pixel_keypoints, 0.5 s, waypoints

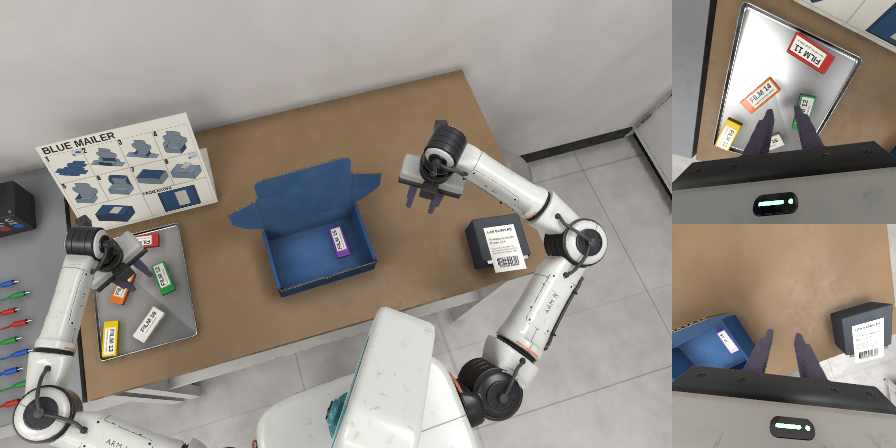R 196 -46 1115, -1 36 93, 96 28 -10, 40. L -470 131 1152, 0 37 93, 70 -67 27, 38. Base. Camera 1181, 1 -37 -93

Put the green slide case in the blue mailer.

R593434500 L289561535317569532299595531 B500500500
